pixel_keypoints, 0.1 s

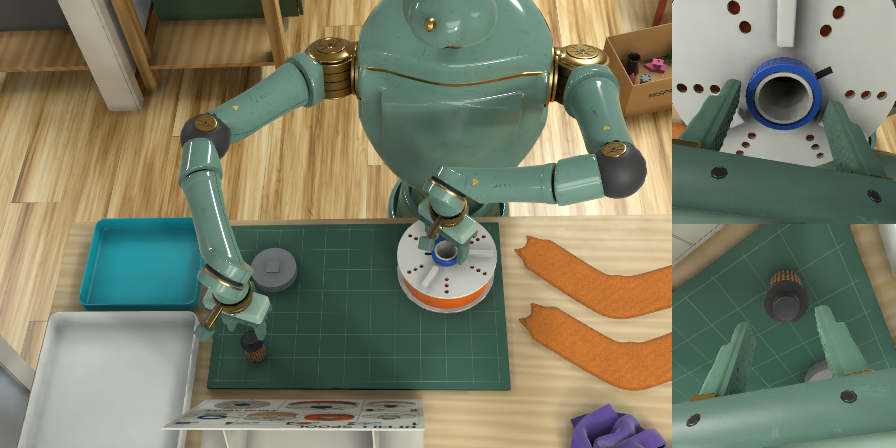R -167 196 1609, 8 54 84, -93 -26 26, 50. L 220 45 1710, 9 54 84, -71 -56 44, 68. Base. Camera 1571, -9 -54 -83

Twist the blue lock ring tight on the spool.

R399609500 L610484501593516500625551501 B500500500
